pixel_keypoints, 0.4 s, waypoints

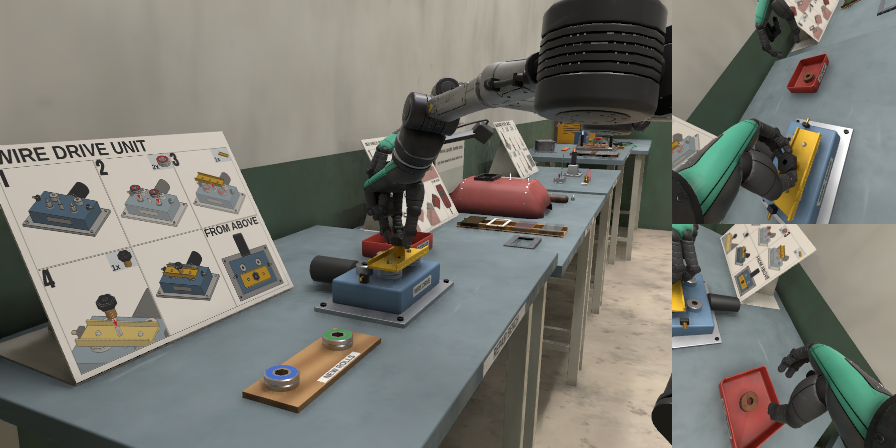R 124 -76 1228, -1 98 21, -98 4 -20, 46, tips 15 16 125, 24 78 126, 6 77 126, -10 41 66, -21 39 59. L 102 21 947, 0 98 20, 39 18 -90, 24, tips 16 -26 124, 24 -66 125, 6 -66 125, -10 -41 57, -21 -40 52. Base. Camera 319, 0 -98 -20

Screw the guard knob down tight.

R560359500576446501542447500t500500500i500500500r500500500l500500499 L563407499560521507564516493t501473490i497516495m499512495r499499499l500498499 B500500500
